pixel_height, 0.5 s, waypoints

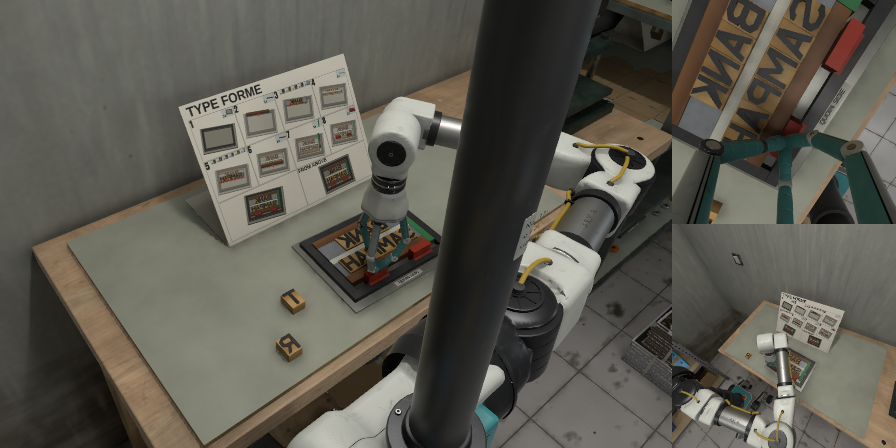R 122 795 764, 0 100 0, 61 0 -79, 0, tips 0 -2 198, 4 3 199, -3 3 199. Base. Camera 854, 4 67 74, 100 -5 0

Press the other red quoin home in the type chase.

R375263063501500500564t500533483i460476475m541475474 B500500500
